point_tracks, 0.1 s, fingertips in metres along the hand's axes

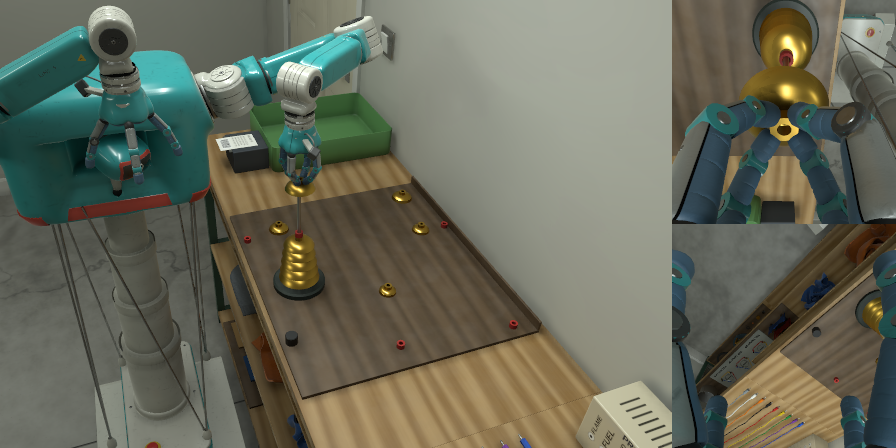R -348 -118 1053, -4 80 60, 94 -17 29, 126, tips 0 -73 123, 72 0 123, 0 72 123, -72 0 123. L -76 -98 1288, -3 80 59, -41 53 -74, 12, tips 0 13 123, 13 0 123, 0 -13 123, -13 0 123. Base. Camera 998, 3 -80 -60
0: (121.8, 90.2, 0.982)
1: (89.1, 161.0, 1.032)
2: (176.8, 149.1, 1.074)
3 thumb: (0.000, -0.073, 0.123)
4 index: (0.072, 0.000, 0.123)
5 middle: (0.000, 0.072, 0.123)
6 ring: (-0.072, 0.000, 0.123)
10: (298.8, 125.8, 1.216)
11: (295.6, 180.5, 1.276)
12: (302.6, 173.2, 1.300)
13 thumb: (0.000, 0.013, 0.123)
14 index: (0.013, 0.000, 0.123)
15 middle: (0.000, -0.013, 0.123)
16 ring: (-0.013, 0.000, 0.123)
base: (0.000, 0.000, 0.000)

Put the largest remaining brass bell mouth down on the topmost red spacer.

10: (298.4, 129.0, 1.222)
11: (296.4, 182.0, 1.286)
12: (300.8, 177.3, 1.301)
13 thumb: (0.000, 0.004, 0.118)
14 index: (0.001, 0.000, 0.116)
15 middle: (0.000, -0.001, 0.116)
16 ring: (0.000, 0.000, 0.116)
